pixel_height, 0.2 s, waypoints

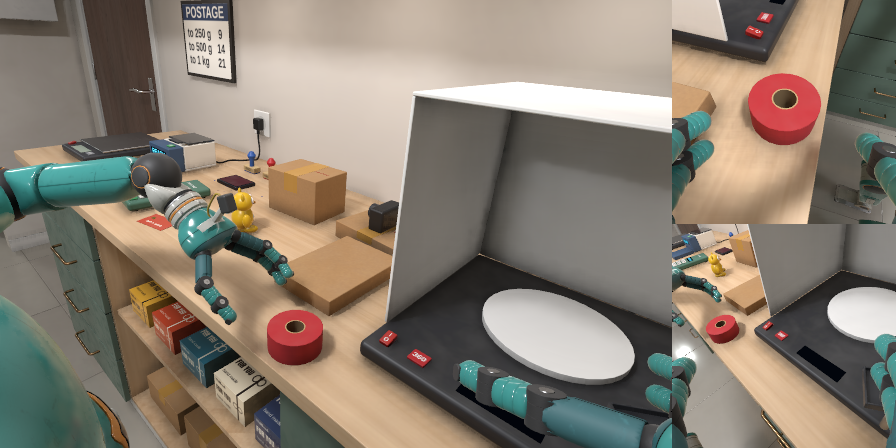R 175 204 205, -13 43 89, 99 9 10, 126, tips 0 -75 146, 12 74 147, -12 74 147. L -99 342 495, 70 59 -40, -49 -2 -87, 105, tips 0 62 145, 12 -60 146, -12 -60 146. Camera 411, 2 42 91, 100 -5 0

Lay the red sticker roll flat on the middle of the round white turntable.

R577380207 L269302056500500500501t500500500i500499500m500499500
